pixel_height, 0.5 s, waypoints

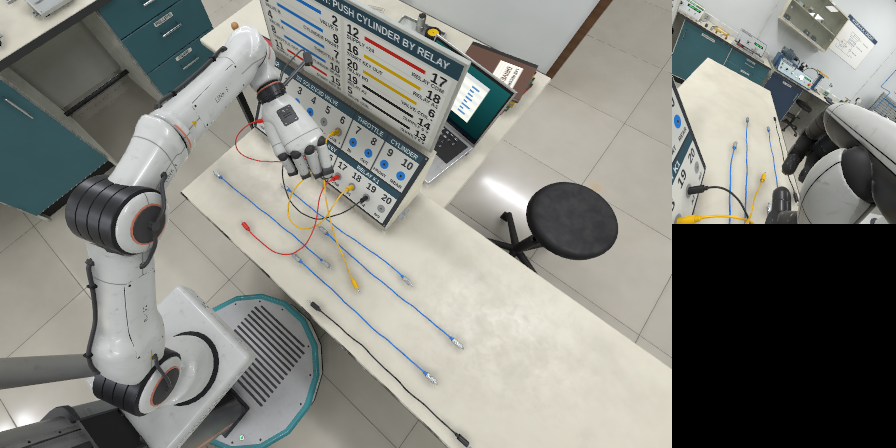R -67 655 389, 22 94 -27, 45 -34 -82, 7, tips 24 46 154, 25 88 157, 9 62 105, -14 57 94, -30 55 84. Base. Camera 892, -4 93 36, 100 5 0

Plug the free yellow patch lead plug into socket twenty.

R332214204517567488501t500499500i500499500m500500500r500500500l500500500
